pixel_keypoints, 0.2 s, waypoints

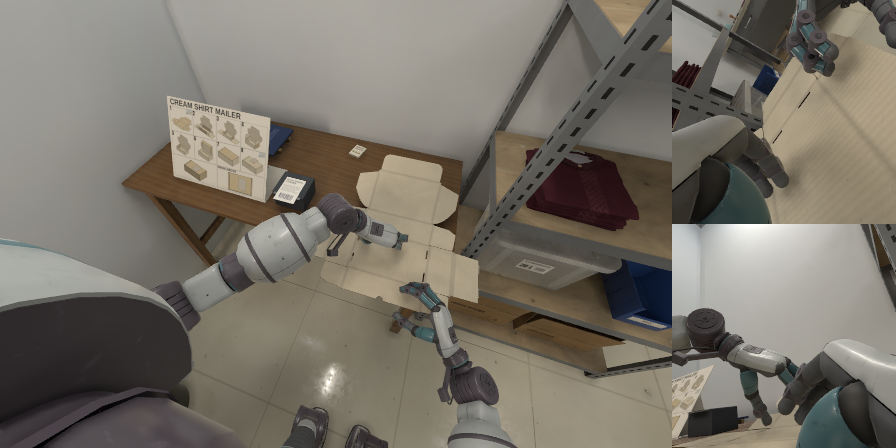R 191 227 754, -71 -29 65, 23 -96 -18, 62, tips 21 17 154, 30 99 155, 5 99 154. L 146 54 857, 16 18 97, -97 -17 19, 70, tips 21 -13 154, 30 -104 155, 6 -103 154. Base. Camera 757, 0 -59 -80

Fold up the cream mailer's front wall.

R607634526563625524571582523t500500500i500500500m500500500 L543522520528525518557532516t500500500i500500500m500499500 B500500500
